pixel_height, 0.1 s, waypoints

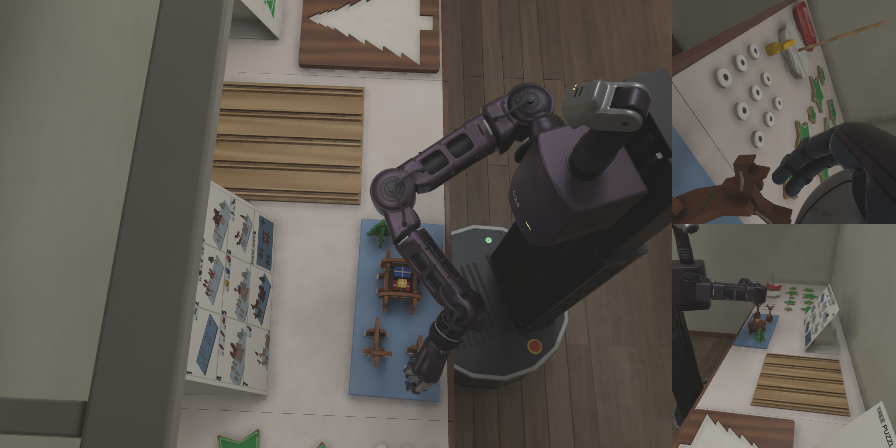R 167 1370 214, -47 88 2, -12 -4 -99, 43, tips 13 11 105, 20 67 105, 5 67 106, -8 34 55, -18 33 50. Base. Camera 1485, 0 93 37, 100 0 0

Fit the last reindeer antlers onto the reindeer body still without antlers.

R430362158500499501501t499500500i500500500m500500500r500500500l500501499 B499501500
